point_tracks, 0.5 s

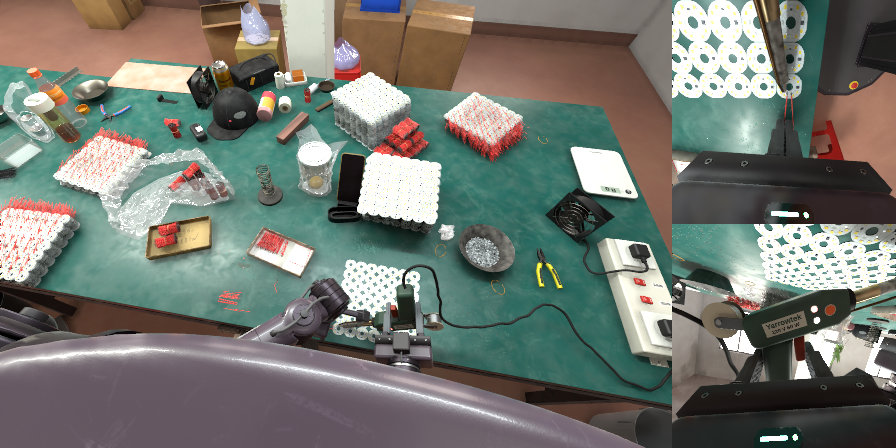R 152 192 682, 15 -70 70, -95 8 29, 54. L -45 252 786, -15 49 86, -28 81 -51, 0. Base. Head 12 58. Camera 1567, 0 -53 -85
0: (402.4, 362.1, 0.598)
1: (419.2, 307.9, 0.671)
2: (385.8, 307.9, 0.693)
10: (323.1, 308.7, 0.683)
11: (316.4, 323.7, 0.781)
12: (318.9, 316.0, 0.791)
base: (0.000, 0.000, 0.000)
head: (0.210, 1.011)

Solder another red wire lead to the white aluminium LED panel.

0: (402.0, 361.8, 0.596)
1: (416.5, 307.4, 0.670)
2: (387.5, 307.6, 0.690)
10: (323.7, 307.7, 0.683)
11: (317.0, 322.7, 0.781)
12: (319.4, 315.2, 0.792)
base: (0.000, 0.000, 0.001)
head: (0.208, 1.010)
